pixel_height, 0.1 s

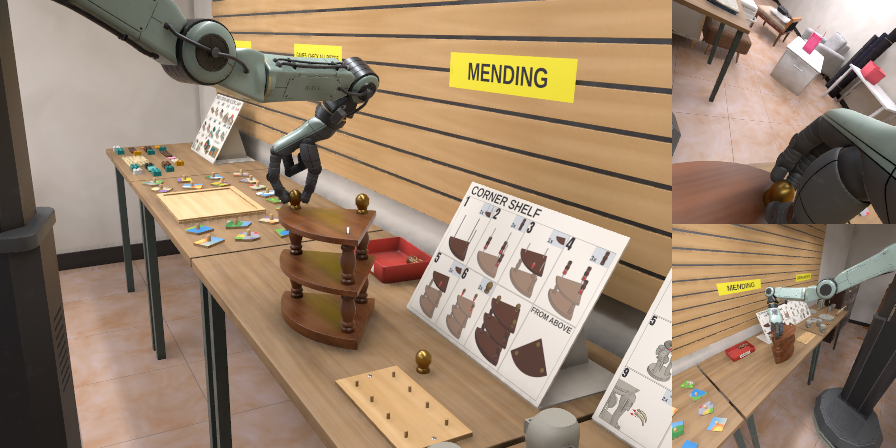R -84 327 1300, 0 100 0, -97 0 25, 20, tips 19 36 148, 30 75 149, 8 75 150, -13 52 68. Base. Camera 576, 0 29 96, 100 0 0

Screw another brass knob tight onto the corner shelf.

R294194248500517500485t502521494i499492498m499489496r500500500
